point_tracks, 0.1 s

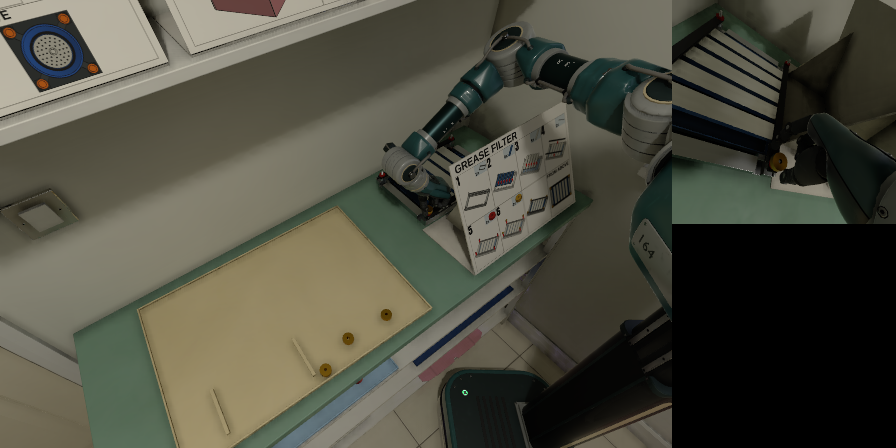R 258 -48 987, 7 65 76, 94 -29 16, 10, tips -1 30 125, 31 64 126, 6 45 67, -10 41 60, -22 41 54. Base. Camera 1649, -7 -65 -76
0: (433.4, 173.3, 0.897)
1: (422.8, 207.3, 0.985)
2: (432.4, 204.2, 0.990)
3: (-0.001, 0.030, 0.125)
4: (0.031, 0.064, 0.126)
5: (0.006, 0.045, 0.067)
6: (-0.010, 0.041, 0.060)
7: (-0.022, 0.041, 0.054)
base: (0.000, 0.000, 0.000)

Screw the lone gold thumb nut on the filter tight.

0: (433.4, 173.3, 0.896)
1: (424.3, 206.8, 0.986)
2: (430.7, 204.8, 0.989)
3: (0.004, 0.040, 0.124)
4: (0.028, 0.054, 0.124)
6: (-0.010, 0.042, 0.061)
7: (-0.021, 0.041, 0.054)
